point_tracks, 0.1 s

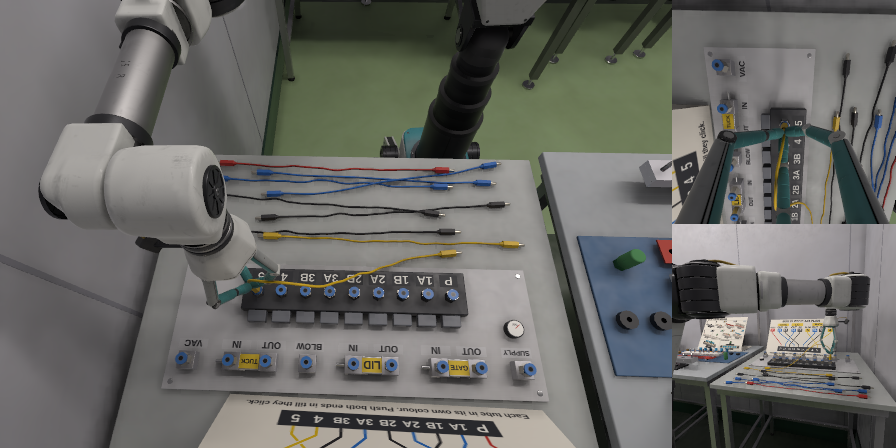R -138 94 580, 1 42 91, 52 -78 35, 1, tips 0 -7 198, 8 3 199, -5 2 198. Base. Camera 654, -1 -43 -90
0: (228.1, 256.4, 0.471)
1: (245.2, 287.1, 0.577)
2: (253.0, 276.2, 0.584)
3: (0.000, -0.007, 0.198)
4: (0.008, 0.003, 0.199)
5: (-0.005, 0.002, 0.198)
base: (0.000, 0.000, 0.000)

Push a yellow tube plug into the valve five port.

0: (227.7, 255.9, 0.470)
1: (237.6, 297.0, 0.568)
2: (259.7, 266.3, 0.589)
3: (0.000, -0.026, 0.199)
4: (0.023, 0.013, 0.199)
5: (-0.023, 0.014, 0.199)
